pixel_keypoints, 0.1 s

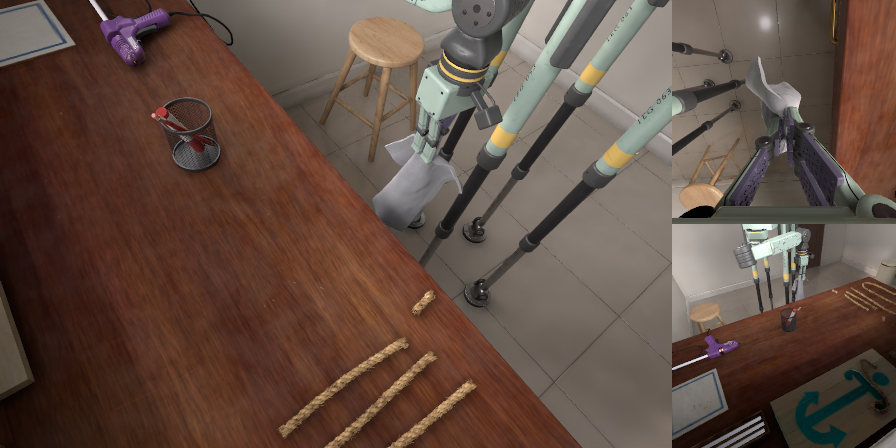R 152 -128 656, -10 52 85, -86 39 -34, 5. Camera 1312, 10 -53 -84

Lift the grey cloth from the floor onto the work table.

R613280470593370473583376474
